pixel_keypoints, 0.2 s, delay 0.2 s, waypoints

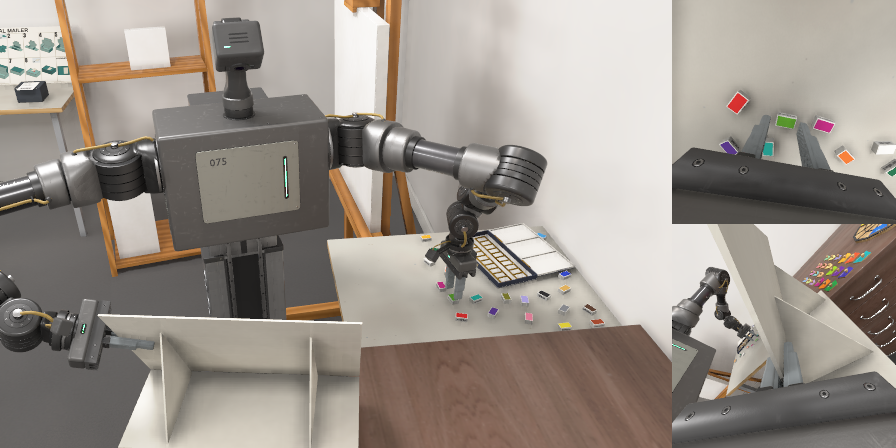R -332 206 1084, 96 17 23, -4 87 -49, 3. L 304 169 1587, 0 86 51, -29 -49 82, 38. Base. Camera 1798, 0 -86 -51

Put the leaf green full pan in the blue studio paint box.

R240661500313666498311680500 L621541501610587503621610499 B500500500
